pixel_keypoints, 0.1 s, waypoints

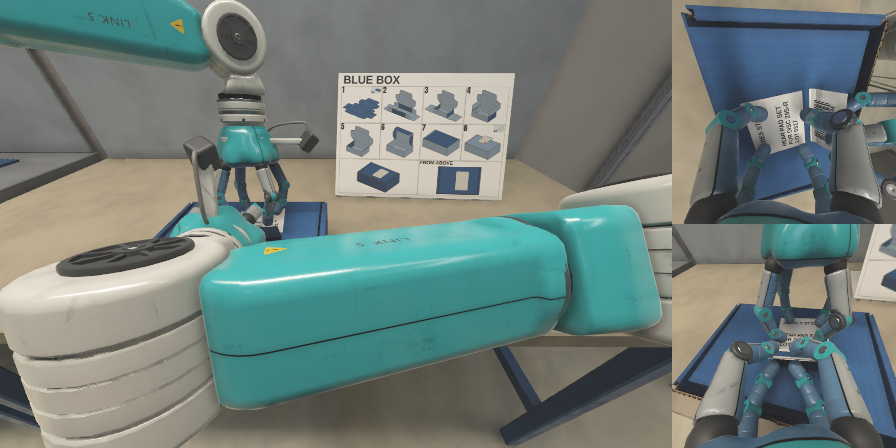R -135 10 301, -26 -17 95, 70 65 30, 20, tips 0 -16 123, 17 0 123, 0 17 123, -17 0 123. L -124 -18 354, 0 92 39, 69 28 -67, 49, tips 0 32 123, 32 0 123, 0 -31 123, -32 0 123. Base. Head 0 36. Camera 1089, 0 -81 -59

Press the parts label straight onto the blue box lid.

R375553504389497505410522500t500500499i500500500m500500500r500500500 L410366513431497494411477521t500500500i506500501m500489502r500500500 B500500500 E500501
